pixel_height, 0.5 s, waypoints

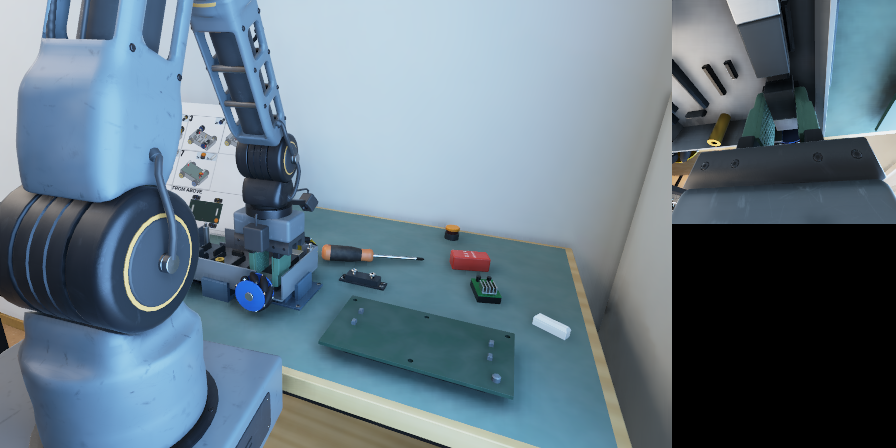R -94 313 598, 0 100 0, 93 0 -38, 26. Base. Camera 362, 1 35 94, 100 -3 0

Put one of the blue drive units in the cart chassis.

R270272049500500500515 B500500500
